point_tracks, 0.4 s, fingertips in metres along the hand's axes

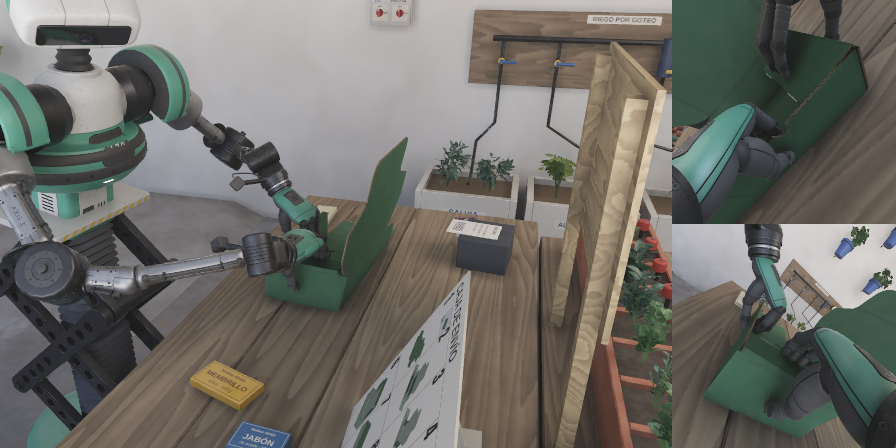R -65 90 1170, 20 62 76, 35 -77 54, 68, tips 14 5 124, 21 88 126, 4 88 125, -12 85 121, -26 84 111. L -86 58 1305, 2 91 42, -81 -23 54, 0, tips 15 -40 124, 21 -53 125, 4 -50 125, -13 -47 121, -27 -50 110. Base. Camera 1406, 0 -91 -41
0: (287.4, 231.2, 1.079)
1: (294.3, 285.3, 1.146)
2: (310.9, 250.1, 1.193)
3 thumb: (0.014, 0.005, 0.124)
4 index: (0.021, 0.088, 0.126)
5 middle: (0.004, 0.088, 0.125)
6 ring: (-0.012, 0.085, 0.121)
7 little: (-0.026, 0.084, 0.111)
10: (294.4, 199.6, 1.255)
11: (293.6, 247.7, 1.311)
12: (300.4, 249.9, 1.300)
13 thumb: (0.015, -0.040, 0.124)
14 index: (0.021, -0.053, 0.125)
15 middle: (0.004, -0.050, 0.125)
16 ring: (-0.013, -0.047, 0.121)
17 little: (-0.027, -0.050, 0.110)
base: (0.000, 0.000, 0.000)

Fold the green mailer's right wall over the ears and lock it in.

0: (286.8, 233.0, 1.075)
1: (294.5, 285.1, 1.147)
2: (309.6, 249.2, 1.192)
3 thumb: (0.015, 0.007, 0.124)
4 index: (0.021, 0.089, 0.126)
7 little: (-0.027, 0.087, 0.109)
10: (294.2, 195.6, 1.250)
11: (293.2, 244.0, 1.306)
12: (300.1, 246.3, 1.295)
13 thumb: (0.015, -0.039, 0.124)
14 index: (0.022, -0.054, 0.125)
15 middle: (0.004, -0.051, 0.125)
16 ring: (-0.013, -0.048, 0.122)
